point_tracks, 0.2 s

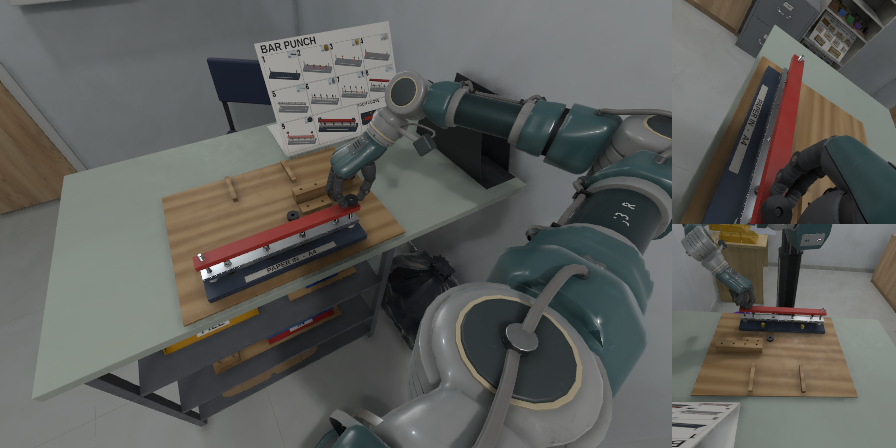R 33 -55 619, 1 65 76, -96 22 -17, 22, tips 14 28 124, 24 65 125, 6 64 125, -10 40 60, -21 40 54. Base. Camera 1345, 0 -65 -76
0: (352.5, 148.7, 0.528)
1: (360.0, 194.8, 0.623)
2: (341.2, 198.8, 0.616)
3: (0.014, 0.028, 0.124)
4: (0.024, 0.065, 0.125)
5: (0.006, 0.064, 0.125)
6: (-0.010, 0.040, 0.060)
7: (-0.021, 0.040, 0.054)
base: (0.000, 0.000, 0.000)

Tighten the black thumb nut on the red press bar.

0: (353.2, 149.0, 0.527)
1: (357.1, 197.8, 0.617)
2: (344.4, 196.4, 0.619)
3: (0.017, 0.045, 0.119)
4: (0.023, 0.058, 0.123)
5: (0.006, 0.055, 0.122)
6: (-0.010, 0.041, 0.058)
7: (-0.021, 0.040, 0.053)
